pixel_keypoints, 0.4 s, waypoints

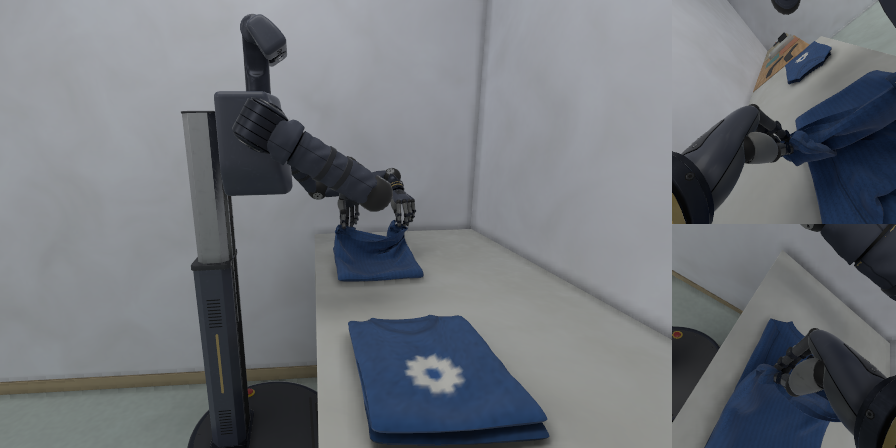R 30 5 1299, 0 100 -6, 5 6 100, 0, tips 15 35 124, 22 50 125, 5 50 127, -12 47 122, -27 49 109. L 239 -2 1310, 6 100 -5, -15 6 99, 0, tips 16 -43 125, 22 -56 127, 1 -50 126, -13 -47 122, -28 -49 109. Base. Camera 447, -2 -97 -23

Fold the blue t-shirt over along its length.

R507466524507512520507513520t505539480i497478489m500486492r500501500l500500500 L558464525561510520563509521t504460478i497526488m503510494r500499500l500500500 B500500500
